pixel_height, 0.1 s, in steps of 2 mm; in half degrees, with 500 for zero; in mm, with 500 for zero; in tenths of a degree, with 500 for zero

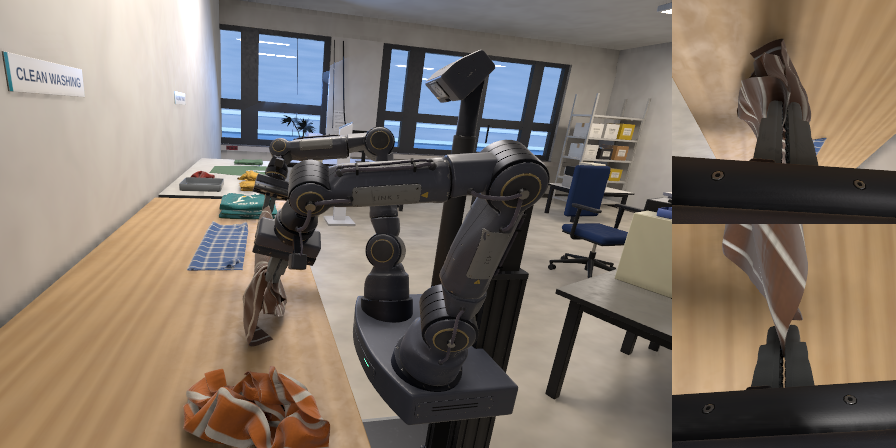R -190 305 1092, -10 82 -57, -95 -26 -19, 2. L -100 303 669, -31 86 40, -95 -25 -19, 3. Base. Camera 1318, 2 28 96, 100 -7 0

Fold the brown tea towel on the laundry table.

R255224492501500501498 L257288493498499499497 B500500500
